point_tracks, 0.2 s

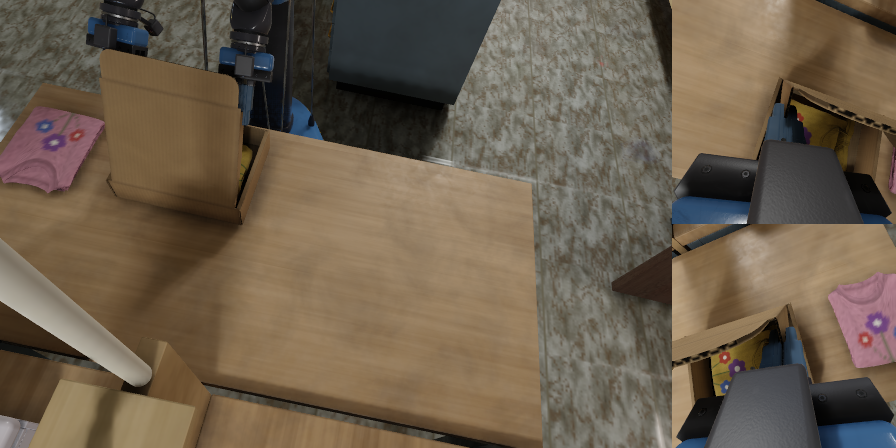R -429 -257 885, -23 92 31, -95 -28 12, 6. L -180 -204 884, -15 94 30, -99 -12 -11, 2. Base. Camera 901, 10 -49 -87
0: (118.3, 24.3, 0.848)
1: (118.8, 91.7, 0.884)
2: (106.7, 88.3, 0.887)
10: (246.9, 51.4, 0.848)
11: (235.6, 116.2, 0.883)
12: (247.3, 117.9, 0.886)
base: (0.000, 0.000, 0.000)

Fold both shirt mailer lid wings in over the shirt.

0: (120.5, 25.1, 0.856)
1: (119.7, 91.7, 0.888)
2: (108.6, 88.7, 0.891)
10: (247.3, 52.0, 0.855)
11: (235.5, 116.4, 0.889)
12: (248.1, 118.1, 0.891)
